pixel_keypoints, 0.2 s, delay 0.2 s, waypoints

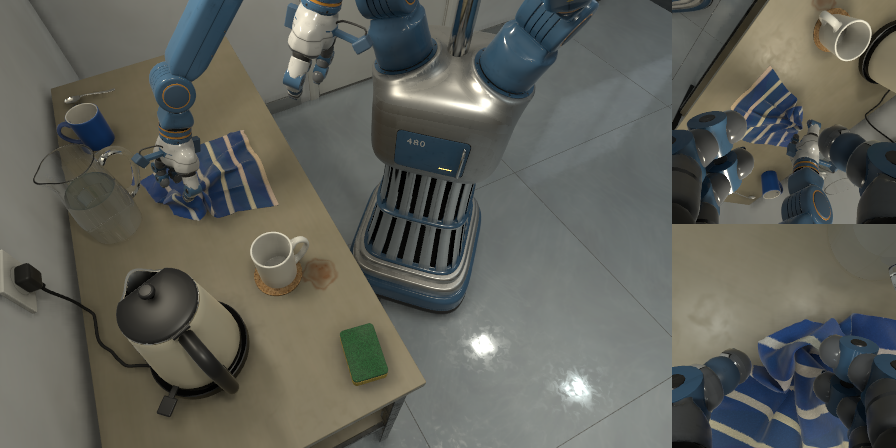R -332 -84 895, -19 73 65, -71 -56 42, 44, tips 0 -34 116, 15 32 117, -15 33 117. L -52 -241 691, -26 63 74, -30 67 -68, 46, tips 0 35 116, 16 -34 117, -15 -33 118. Camera 1584, -4 -56 -83

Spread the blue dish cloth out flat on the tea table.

R345375530354458525339431531i500501501m500499501 L484169501461292503474268498t500500500i500500500m500500500
